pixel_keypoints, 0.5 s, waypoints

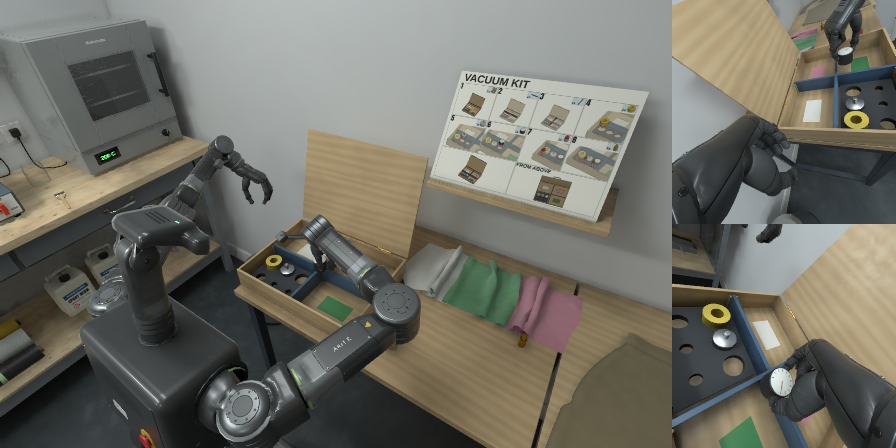R -47 113 1146, 6 79 60, 1 -61 80, 24, tips 15 19 124, 15 71 126, 6 45 63, -10 42 56, -22 42 51. L -283 -85 1342, 5 89 45, -100 3 4, 31, tips 15 -23 124, 21 -70 125, 4 -70 125, -12 -70 121, -27 -72 109. Base. Camera 903, -6 -80 -60

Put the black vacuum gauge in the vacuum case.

R459511535463559538463550527t501518496i502482496m500500500r501500500l500500500 L417417500414464500430463500t500501500i500500500r500500500l500500500 B500500500
